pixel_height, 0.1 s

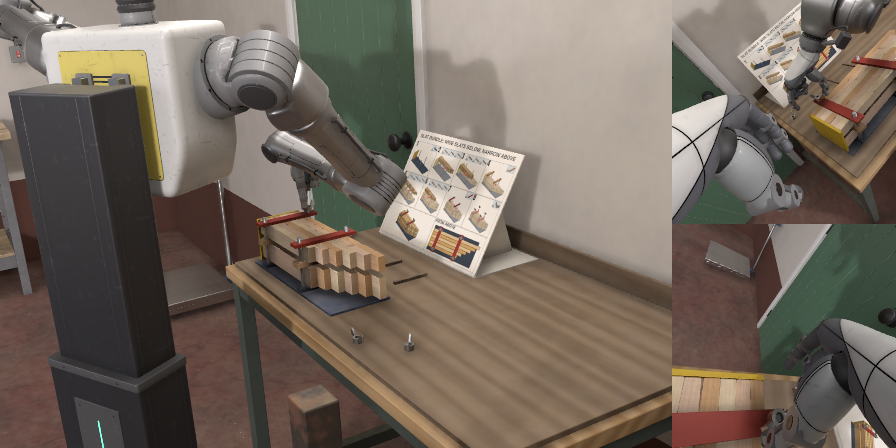R -124 557 1930, 0 100 0, 3 0 100, 50, tips 11 5 133, 16 96 136, 7 47 80, -11 44 71. L -377 401 1985, 2 100 -10, -99 0 -14, 40, tips 14 -23 135, 24 -79 136, 6 -79 135, -11 -79 132. Base. Camera 716, -2 31 95, 100 8 0

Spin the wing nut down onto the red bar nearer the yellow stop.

R297197158500500500499t500500500i500499500m500500500r500500499 L200142314500500500501t500500500i500500500m500501500 B500500500
